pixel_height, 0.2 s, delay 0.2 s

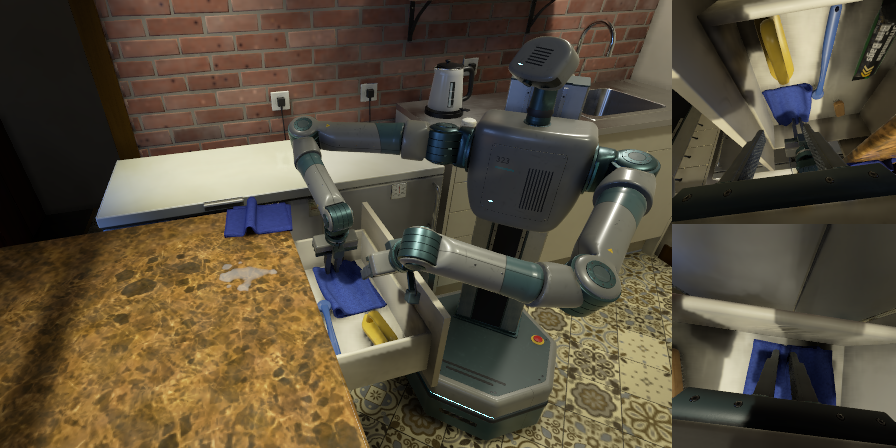R -23 840 1021, -9 95 30, 96 0 29, 19. L 102 650 779, -19 74 64, -96 0 -29, 70. Camera 859, -1 55 84, 100 1 0

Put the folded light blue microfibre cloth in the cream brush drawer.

R330268016500500501485 L379270208
